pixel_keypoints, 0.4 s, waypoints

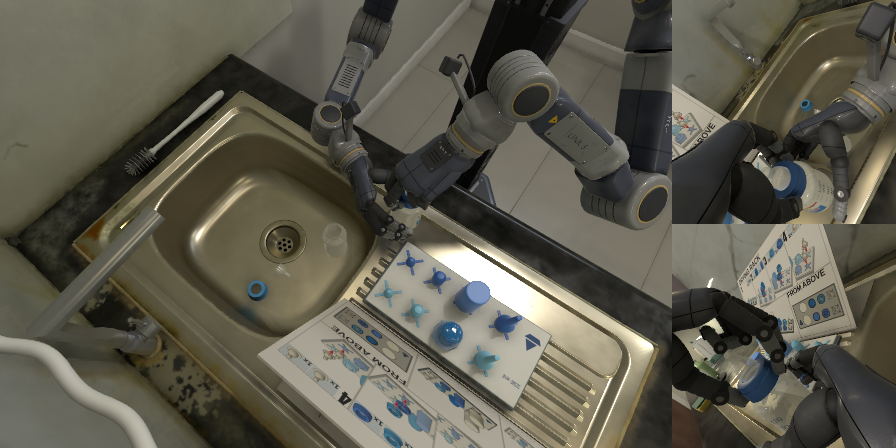R 140 -30 675, 93 37 1, -34 86 -38, 85, tips 15 -3 124, 21 97 126, 4 96 125, -12 97 122, -28 97 106. L 130 -52 633, 4 41 91, 90 -41 14, 35, tips 14 -21 124, 24 -70 125, 6 -72 125, -10 -43 56, -22 -41 51. Base. Camera 835, -4 -41 -91

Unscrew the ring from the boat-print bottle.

R514441505581440507566514504t500500500i500500500m500500500r500500500l500500500 L587396506585456498563456513t505463486i498519495m499519494r500500500l501501501 B500500500
